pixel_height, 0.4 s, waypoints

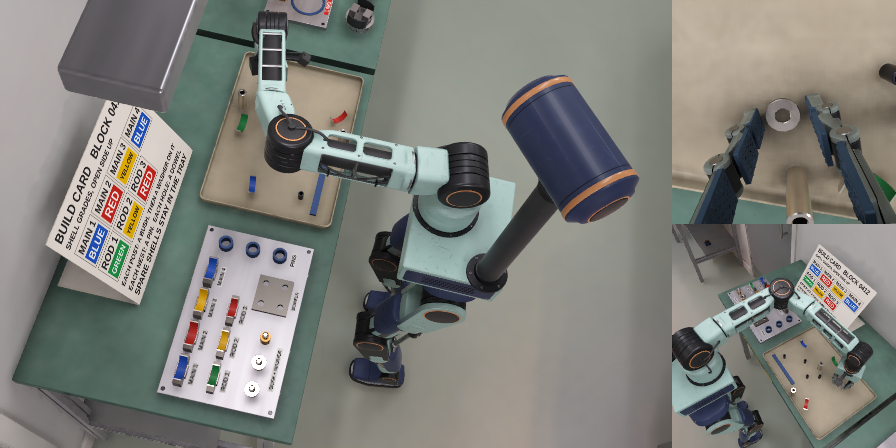R -12 1615 1106, 0 100 0, 29 0 -96, 45. Base. Camera 1641, 9 90 42, 100 -10 0

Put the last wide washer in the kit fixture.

R269097023500500500490 B500500500
